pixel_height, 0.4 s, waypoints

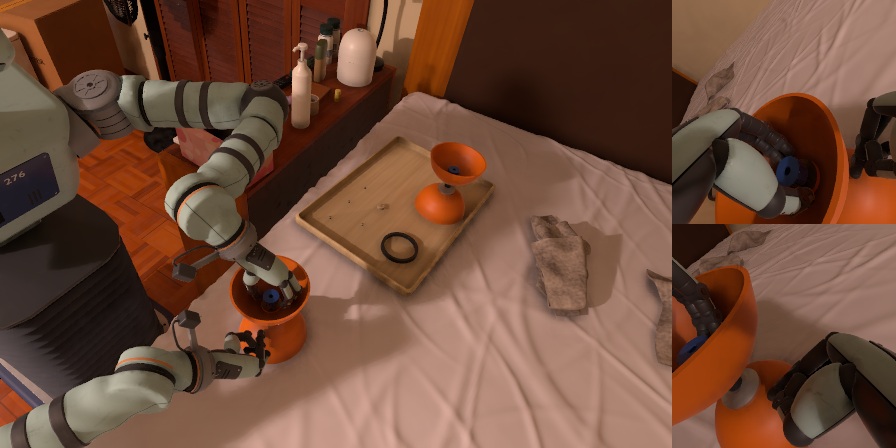R -75 636 314, 21 45 87, 87 33 -38, 0, tips 18 37 67, 15 40 104, 5 37 62. L -56 572 349, 0 100 0, -98 0 20, 34, tips 13 -16 104, 18 -63 106, 4 -63 105. Base. Camera 687, 7 74 67, 100 -9 0

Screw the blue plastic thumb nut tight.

R258335046500500501500t500500501i498512503m500500500 L270297114500500500488t500493500i500508500m500507500
